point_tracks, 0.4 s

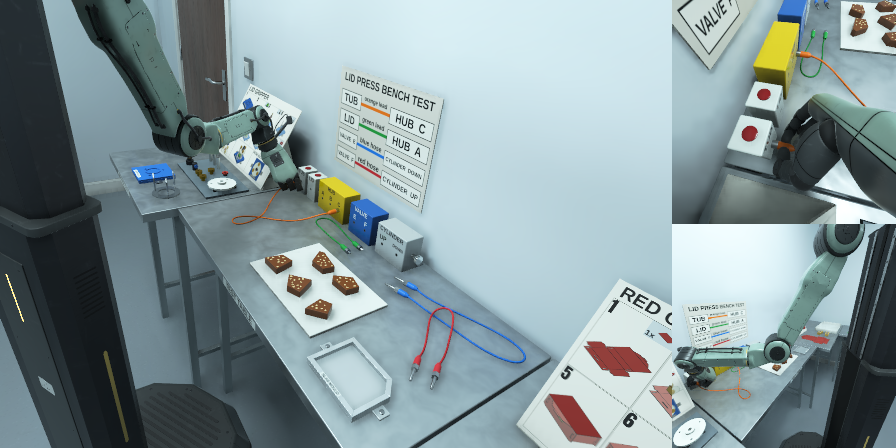R -138 -135 1468, 20 46 87, 41 77 -50, 2, tips 22 41 129, 25 69 132, 8 55 75, -14 52 67. Base. Camera 641, 8 -87 -49
0: (284.2, 163.3, 1.364)
1: (293.6, 181.3, 1.473)
2: (295.9, 185.8, 1.463)
3: (0.022, 0.041, 0.129)
4: (0.025, 0.069, 0.132)
5: (0.008, 0.055, 0.075)
6: (-0.014, 0.052, 0.067)
base: (0.000, 0.000, 0.000)

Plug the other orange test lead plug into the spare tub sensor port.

0: (283.1, 161.0, 1.354)
1: (291.9, 177.9, 1.467)
2: (295.6, 185.3, 1.450)
3: (0.022, 0.031, 0.130)
4: (0.023, 0.080, 0.131)
5: (0.008, 0.054, 0.082)
6: (-0.014, 0.049, 0.074)
base: (0.000, 0.000, -0.001)
